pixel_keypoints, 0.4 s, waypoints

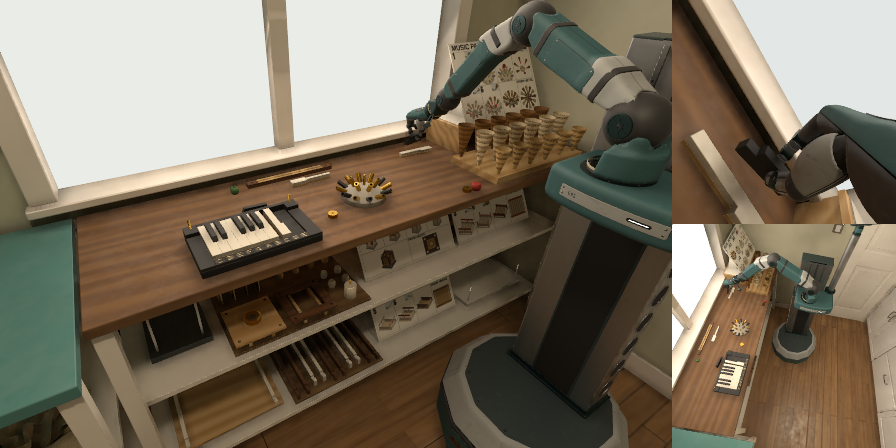R 296 -333 1478, 8 61 78, -63 -58 52, 1, tips 15 34 124, 17 57 125, 6 44 68. Base. Camera 574, 0 -84 -54

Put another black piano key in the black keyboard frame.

R579338436577381442575379438t501510497i501491497m500500495 B500500500
